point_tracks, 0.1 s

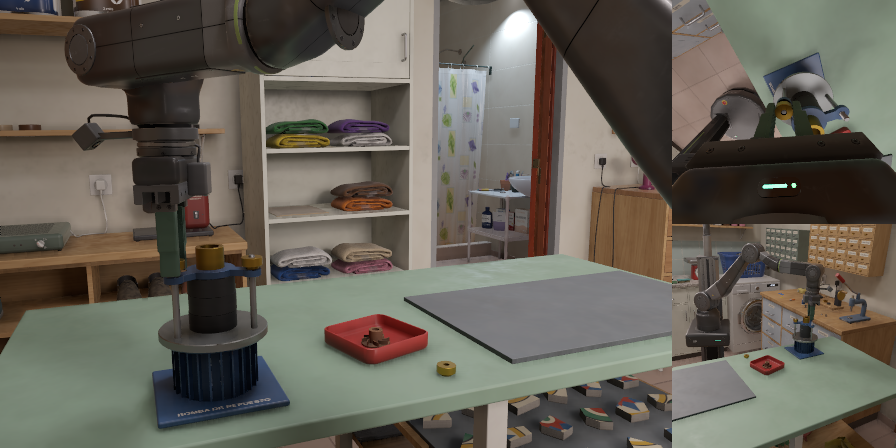R -185 44 645, 2 99 15, -5 -15 99, 24. Camera 318, -1 -99 -16
0: (166.2, 155.7, 0.627)
1: (168.1, 265.8, 0.623)
2: (177.0, 257.5, 0.666)

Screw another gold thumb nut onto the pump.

0: (166.1, 155.7, 0.627)
1: (167.5, 265.4, 0.625)
2: (177.4, 257.8, 0.664)
